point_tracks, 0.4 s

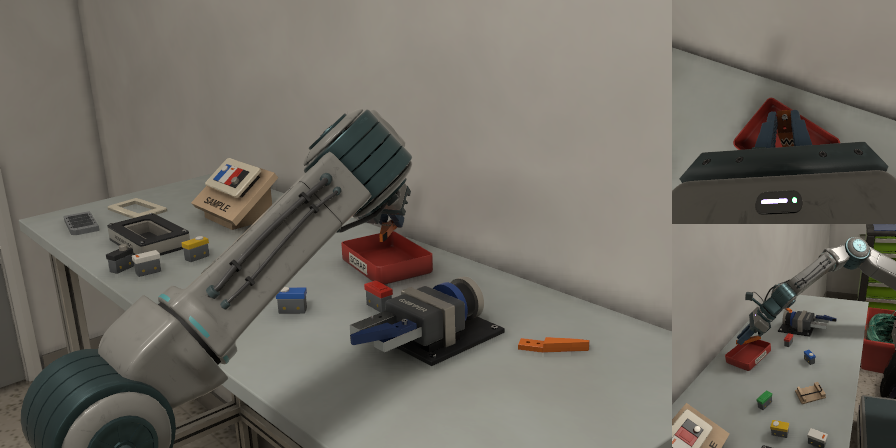R 97 -9 1446, 36 42 83, 89 9 -44, 20. Camera 550, -7 -94 -33
0: (367.4, 187.2, 1.346)
1: (379.6, 217.1, 1.455)
2: (400.4, 219.1, 1.437)

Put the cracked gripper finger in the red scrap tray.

0: (367.4, 188.4, 1.351)
1: (384.6, 218.2, 1.455)
2: (395.1, 219.1, 1.447)
